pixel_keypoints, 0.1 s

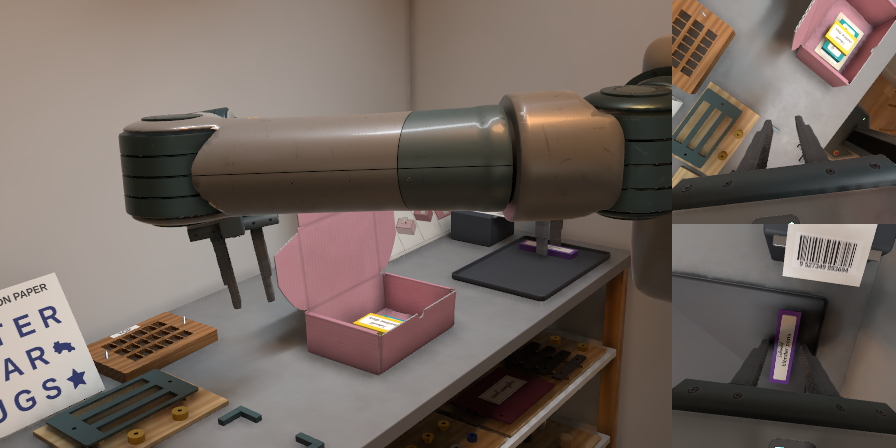R 488 52 1873, 4 95 30, 66 -25 71, 53. L -125 107 1230, 17 88 44, 98 -21 2, 40. Base. Camera 646, -4 -95 -30

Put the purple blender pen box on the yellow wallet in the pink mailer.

R712458500705537504715529495 L398500500 B500500500
